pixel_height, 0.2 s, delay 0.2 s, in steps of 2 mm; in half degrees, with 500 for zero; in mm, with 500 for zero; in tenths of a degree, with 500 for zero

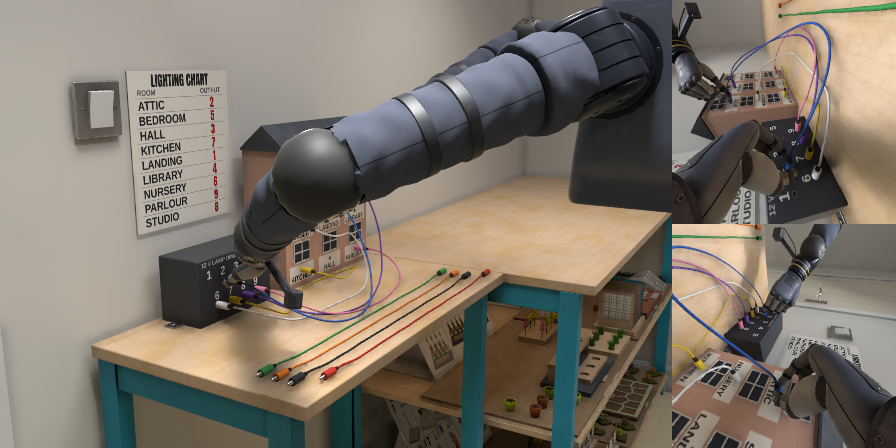R -49 212 1363, -68 58 45, -55 0 -83, 3, tips 15 34 124, 16 60 126, 6 45 63, -11 43 56, -22 42 51. L -174 342 1171, -66 57 50, -54 10 -83, 5, tips 17 -32 124, 18 -60 126, 7 -45 63, -10 -43 56, -22 -42 51. Base. Camera 1199, 0 21 98, 100 1 0

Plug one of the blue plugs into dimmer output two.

R311183493500500500500t500500500i500499500m500500500r500500500l500500500 L234278428500500500501t499499500i499498499m500500507r500502505l500502504
